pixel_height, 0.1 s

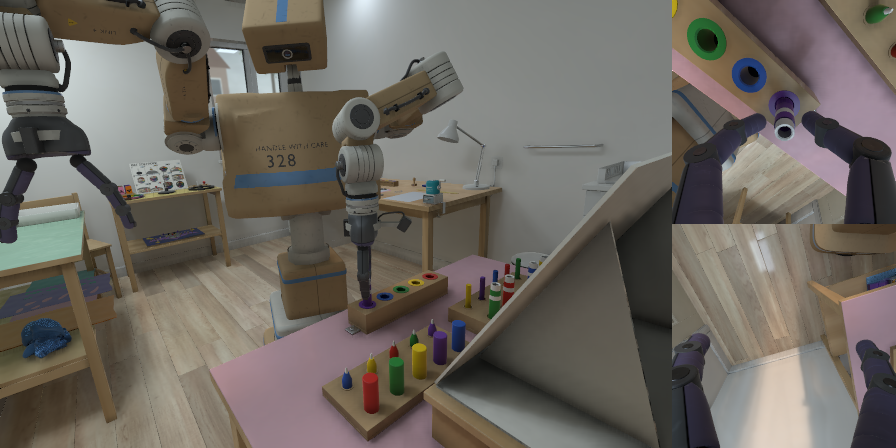R -385 96 455, 0 100 0, 96 0 27, 126, tips 0 -74 146, 0 74 147. L 41 281 595, 0 100 0, -15 0 -99, 31, tips 0 24 146, 0 -24 147. Base. Camera 364, -2 25 97, 100 6 0

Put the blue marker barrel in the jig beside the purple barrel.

R070225268 L371274105500500500499t500500500i500499500 B500500500
